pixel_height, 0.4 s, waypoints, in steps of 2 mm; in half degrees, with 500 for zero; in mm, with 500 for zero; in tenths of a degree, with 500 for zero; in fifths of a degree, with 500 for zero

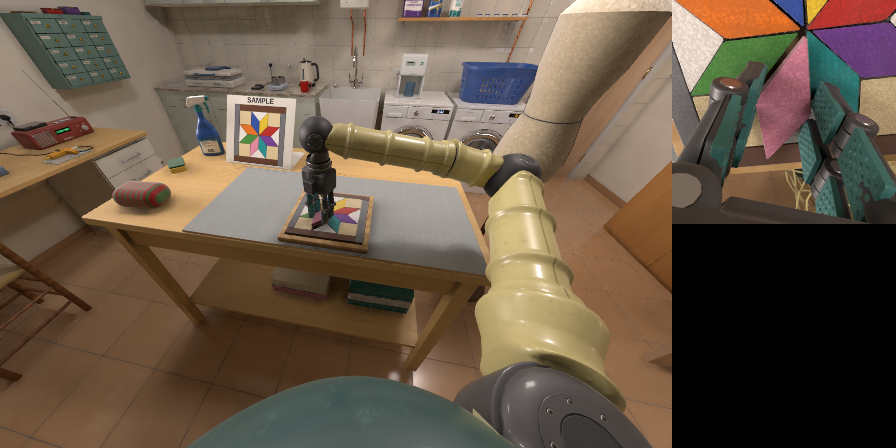R -46 425 540, 0 100 0, 83 0 -56, 36. Base. Head -22 41. Camera 1359, 0 66 75, 100 0 0

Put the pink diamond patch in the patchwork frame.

R320214462500500500496 B500500500
